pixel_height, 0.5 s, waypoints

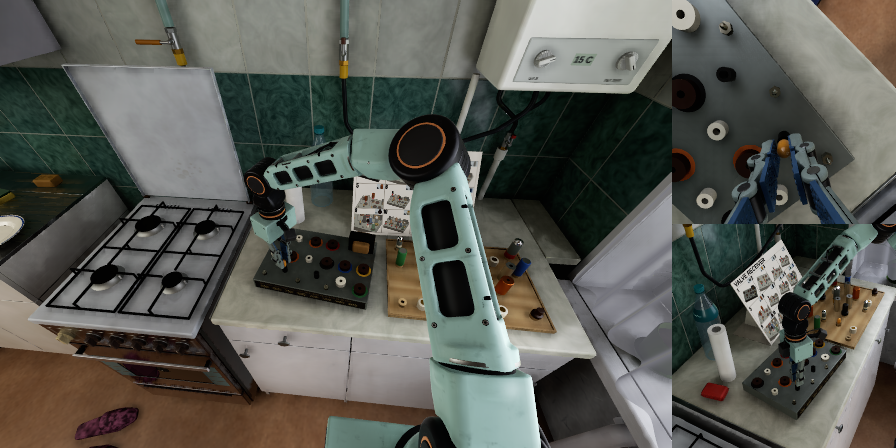R -153 610 491, 0 100 0, -61 0 -79, 14. Base. Camera 711, 0 69 72, 100 0 0

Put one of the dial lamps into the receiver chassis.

R282259100500603501495 B499500500
